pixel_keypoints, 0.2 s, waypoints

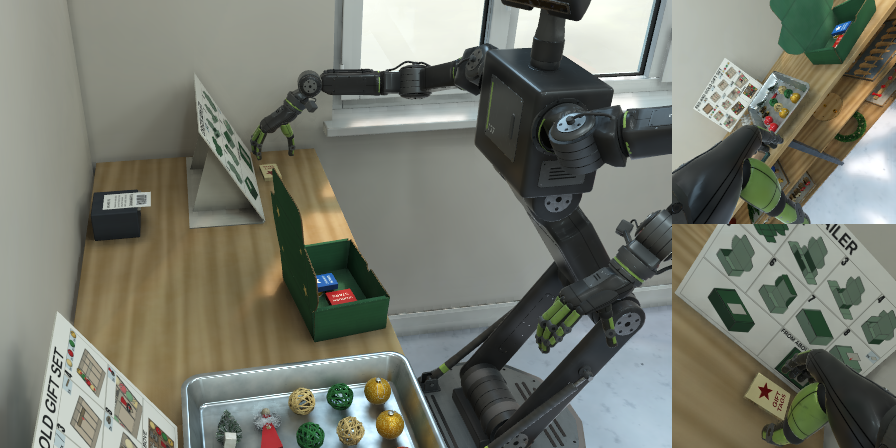R -174 -202 2160, -2 86 51, -96 12 -24, 76, tips 15 1 124, 21 93 125, 4 92 125, -13 93 121, -27 94 107. L 402 194 1264, -2 94 34, 100 2 1, 96, tips 15 12 123, 21 -106 124, 4 -106 125, -13 -107 121, -28 -104 102. Base. Camera 1791, 2 -86 -51

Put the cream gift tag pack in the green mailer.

R438336500453392500423397501t500503500i500497500m500497500r500497500l500497501 L748574500770672500705671500t500500500i500500500m500500500r500501500l500499500 B500500500
